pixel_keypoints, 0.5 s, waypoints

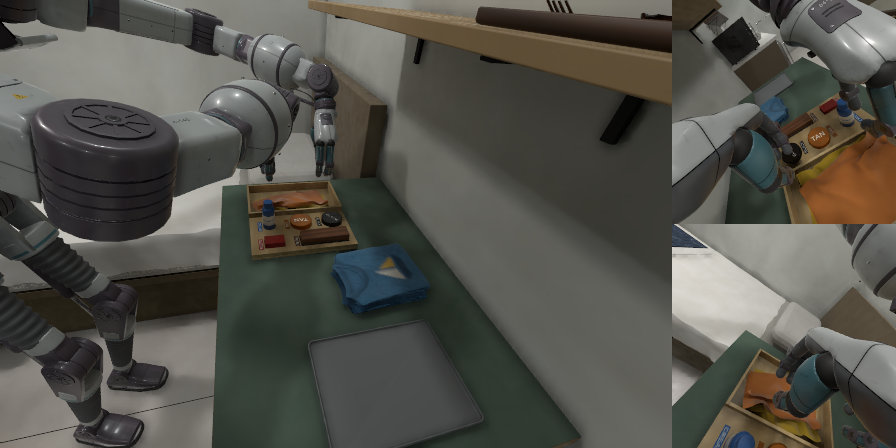R -200 -156 913, -8 80 59, -25 -59 77, 23, tips 22 36 153, 34 79 155, 9 80 155. L -46 -176 958, -8 81 58, -26 -58 77, 22, tips 21 -37 153, 34 -79 155, 9 -79 155. Base. Camera 590, 8 -80 -59

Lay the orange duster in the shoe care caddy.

R420354470424422466423409479t500492500i500508500m500508500 L480345503477397508480408497t500509500i500492500m500492500 B500500500
